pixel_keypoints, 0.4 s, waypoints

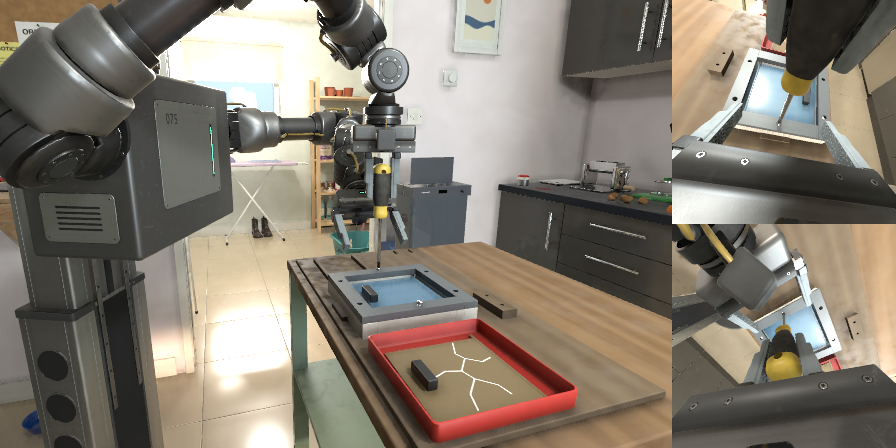R 84 -60 726, 0 97 23, 100 0 3, 32. L 76 32 768, 23 78 -59, -96 7 -28, 110. Base. Camera 1216, 0 -97 -23

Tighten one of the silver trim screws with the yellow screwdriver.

R545355502539452515547453491 L522456500 B500500500
